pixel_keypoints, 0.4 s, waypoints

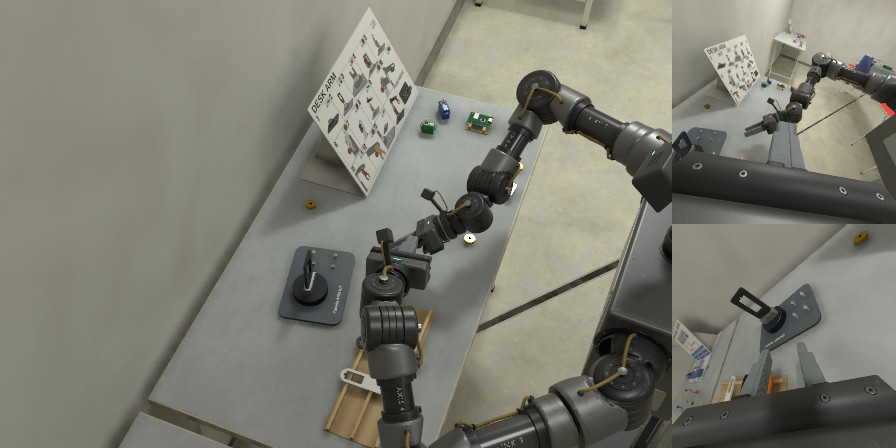R 131 62 1946, -87 42 26, 13 -32 94, 36. L 144 36 1590, 32 -45 83, 95 17 -28, 0. Base. Camera 1657, -3 -62 -78

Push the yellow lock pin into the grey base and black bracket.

R629451515588501519594497519 L529596559554561556545558557 B500500500
